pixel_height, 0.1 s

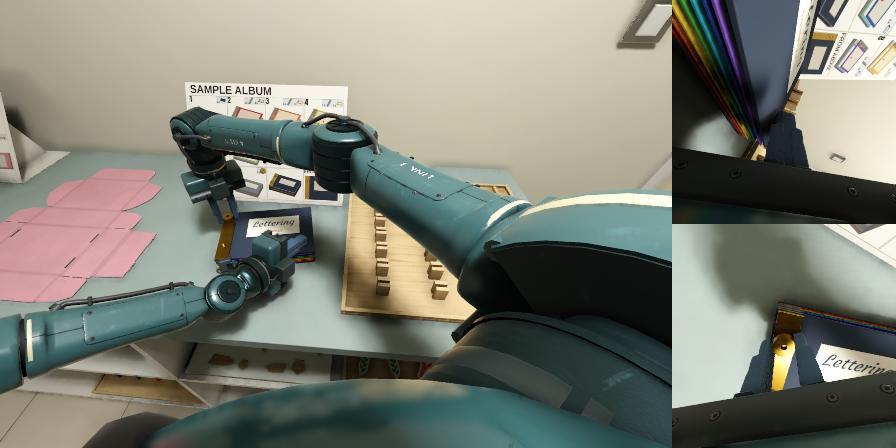R -254 424 469, 0 100 0, 84 0 54, 24. L -77 436 397, 49 27 83, 9 -96 26, 0. Base. Head -36 44. Camera 486, 0 69 72, 100 0 0

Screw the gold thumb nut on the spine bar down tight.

R226214063500549500490 L299241049499500500500 B500500500
